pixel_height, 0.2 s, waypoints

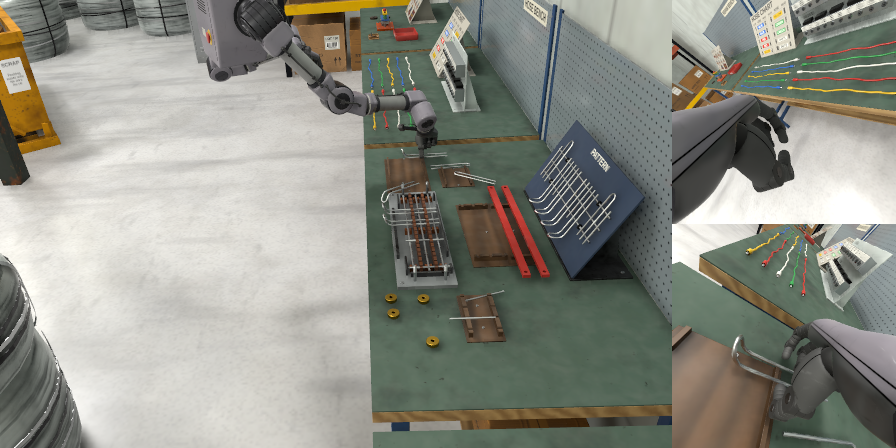R 258 934 1975, 0 100 0, 21 0 98, 22, tips 15 21 109, 23 72 110, 5 43 74, -11 40 66, -27 38 59. L -153 762 2483, 0 100 0, -59 0 -80, 2, tips 15 -34 108, 22 -59 109, 5 -43 74, -11 -40 66, -27 -38 60. Base. Camera 955, -4 52 85, 100 7 0

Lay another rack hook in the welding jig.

R421155014500500500500t500500500i500500500m500500500r500500499l500500500 L313075192500500500501t500501500i500500500m500500500r500500500l500500500 B500500500
